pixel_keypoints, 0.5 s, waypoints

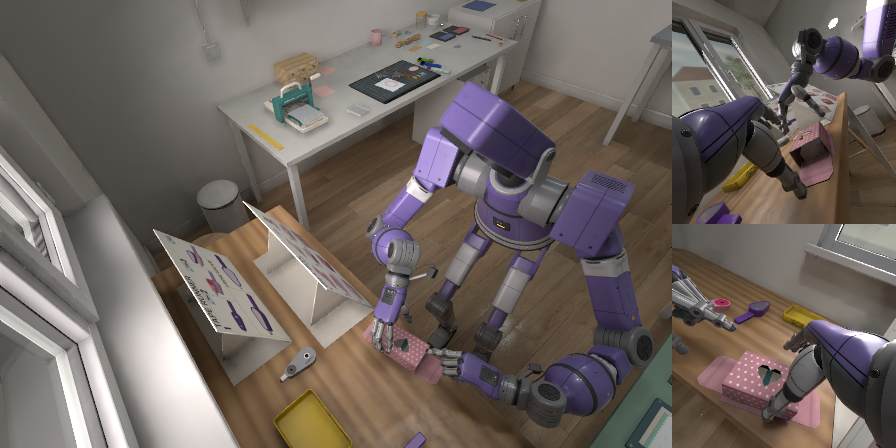R 164 293 981, 24 83 50, -65 52 -56, 96, tips 15 -10 123, 21 100 126, 4 106 125, -12 106 121. L 270 352 913, -55 28 79, 69 69 23, 72, tips 15 12 123, 15 -105 124, 6 -44 74, -10 -40 66. Base. Camera 1001, -9 -68 -73

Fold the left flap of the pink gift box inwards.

R553626532t500502500i500502500m500496500r500497500 L649717513613723508599701512t500480501i500521501m500500500r500500499 B500500500
